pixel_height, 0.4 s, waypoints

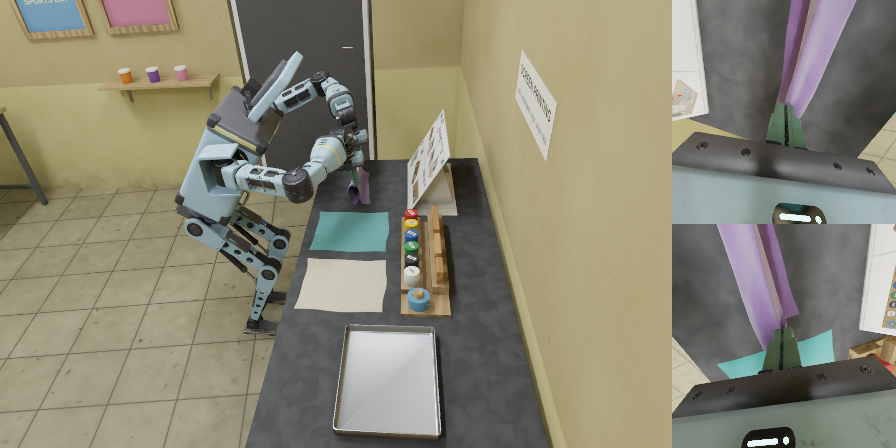R -4 1010 1710, 22 97 -2, 97 -22 -11, 2. L 21 1010 1904, 21 98 -3, -97 21 11, 2. Base. Camera 1112, -5 58 81, 100 9 0

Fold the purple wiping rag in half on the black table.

R348187074499501495502 L352163073500500494498 B500500500
